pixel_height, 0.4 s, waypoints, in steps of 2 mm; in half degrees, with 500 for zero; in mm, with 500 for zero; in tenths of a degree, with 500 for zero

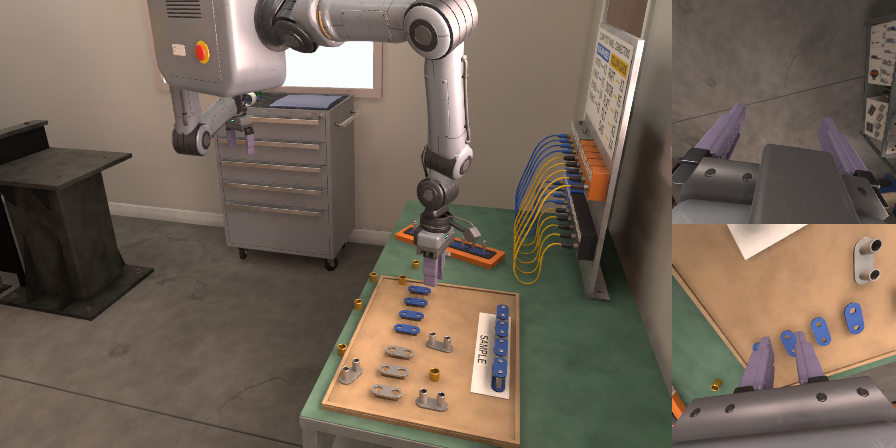R 206 603 1042, 1 100 0, -52 0 -85, 28. L -360 531 1882, 0 100 0, 73 0 -68, 94. Base. Camera 1539, -1 41 91, 100 2 0

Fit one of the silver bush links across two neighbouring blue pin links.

R439322455500493500500 L240147504500500500500 B500500500
